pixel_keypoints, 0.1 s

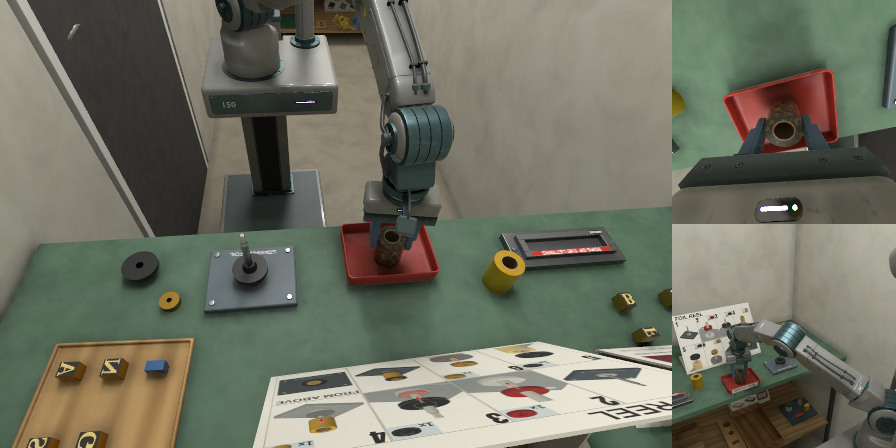R 95 29 642, -4 64 77, -100 -6 0, 49. Camera 562, 4 -64 -77

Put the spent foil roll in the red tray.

R566452502579527501527522501
